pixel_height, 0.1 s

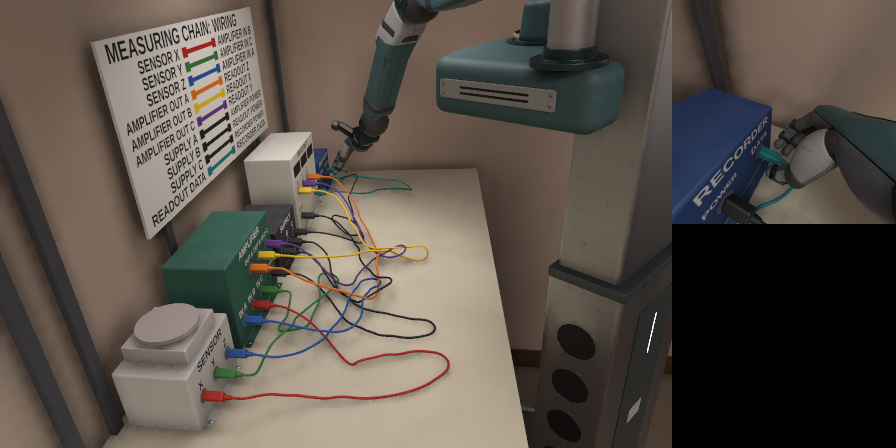R -44 519 1439, -56 83 7, 14 1 99, 23, tips 15 28 124, 24 66 126, 6 66 126. Base. Camera 567, -4 44 90, 100 9 0

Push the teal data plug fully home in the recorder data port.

R337167050526492501499t500500500i500500500m500500499 B500500500
